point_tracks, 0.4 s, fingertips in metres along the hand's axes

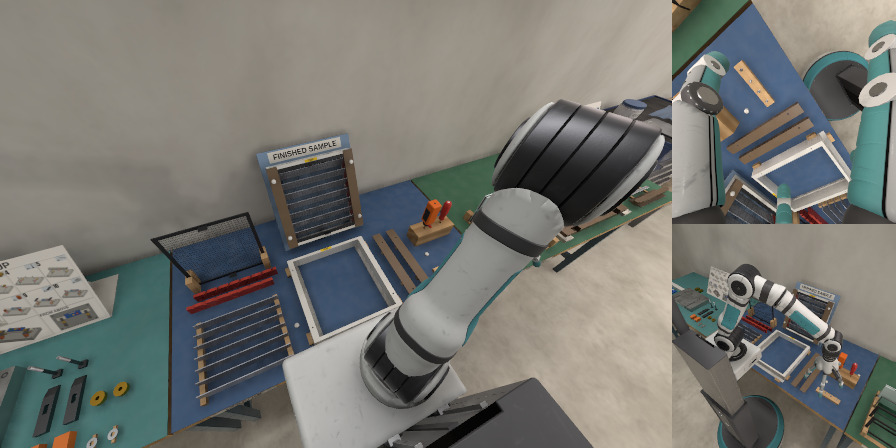R 485 52 751, 0 65 76, -92 31 -26, 158, tips 0 -90 147, 107 -35 134, 53 73 147, -53 73 147, -107 -35 134. Base. Camera 922, 0 -64 -76
0: (517.2, 213.5, 0.659)
1: (516.2, 231.0, 0.774)
2: (472.2, 250.0, 0.728)
3 thumb: (0.000, -0.090, 0.147)
4 index: (0.107, -0.035, 0.134)
5 middle: (0.053, 0.073, 0.147)
6 ring: (-0.053, 0.073, 0.147)
7 little: (-0.107, -0.035, 0.134)
base: (0.000, 0.000, 0.000)

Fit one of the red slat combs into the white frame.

0: (511.1, 213.2, 0.664)
1: (512.5, 232.1, 0.775)
2: (465.7, 247.9, 0.736)
3 thumb: (0.000, -0.085, 0.147)
4 index: (0.113, -0.037, 0.129)
5 middle: (0.050, 0.069, 0.147)
6 ring: (-0.050, 0.069, 0.147)
7 little: (-0.113, -0.037, 0.129)
